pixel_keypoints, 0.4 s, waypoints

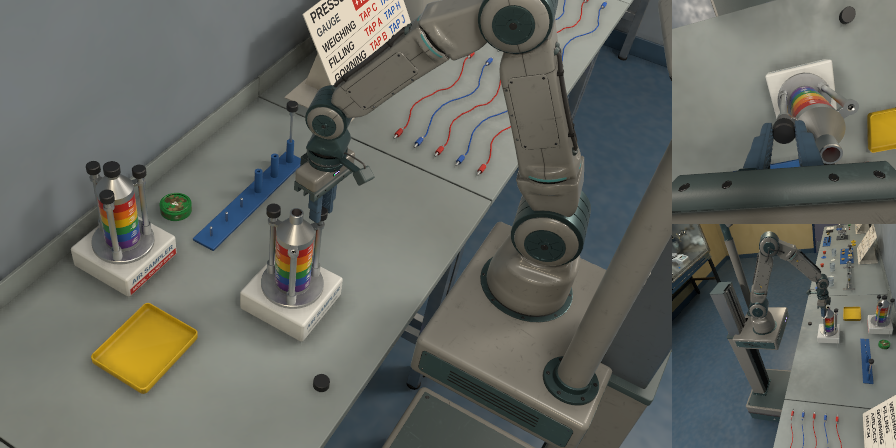R -27 -25 1437, -8 70 71, -63 51 -58, 25. Base. Camera 1249, 8 -70 -71

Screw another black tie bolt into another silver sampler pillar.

R489406502488476497481483507 B500500500
